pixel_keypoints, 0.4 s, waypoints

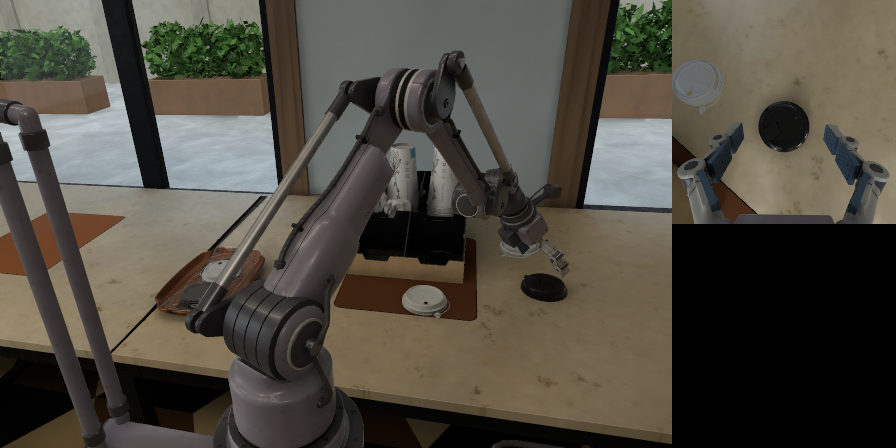R 426 75 1018, 55 64 54, 39 37 -84, 98. Camera 593, -5 -91 -42

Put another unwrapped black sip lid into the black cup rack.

R686530527686563524727602526
